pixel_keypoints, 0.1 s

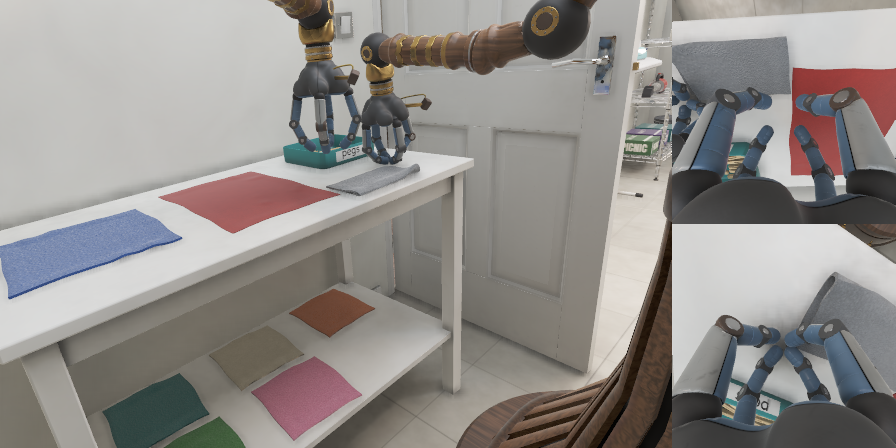R 147 -173 1195, 17 88 44, -90 32 -30, 16, tips 0 -21 171, 15 0 168, 0 15 168, -16 0 168. L -20 -189 1025, 9 93 36, -9 37 -93, 54, tips 0 37 179, 37 0 179, 0 -37 179, -37 0 179. Camera 1107, -9 -93 -36

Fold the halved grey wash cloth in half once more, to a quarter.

R548339498562399501543409494t500490508i515500511m500517511r485500511 L485298500489381503492373497t500500500i500500500m500500500r500500500
